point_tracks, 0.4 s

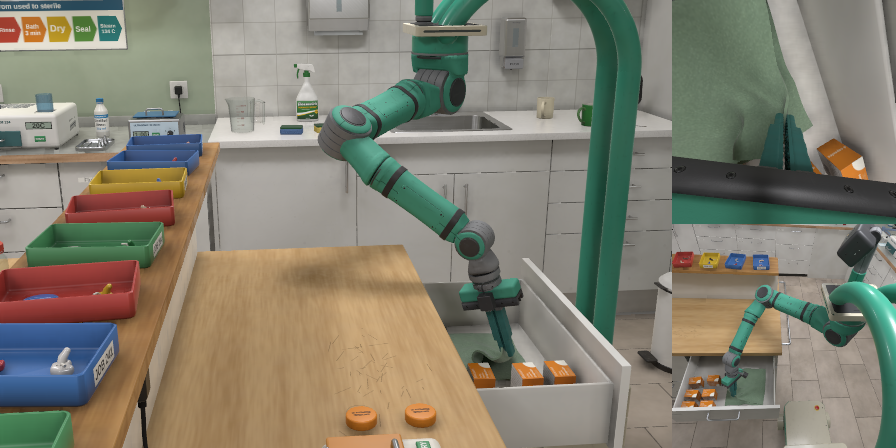R 389 287 1734, 31 92 24, 84 -15 -52, 4. Camera 1507, -1 -96 -29
0: (492.3, 302.0, 1.705)
1: (501.2, 349.4, 1.740)
2: (511.2, 348.7, 1.727)

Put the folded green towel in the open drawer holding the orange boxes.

0: (495.4, 305.8, 1.707)
1: (506.6, 352.9, 1.741)
2: (517.6, 351.3, 1.729)
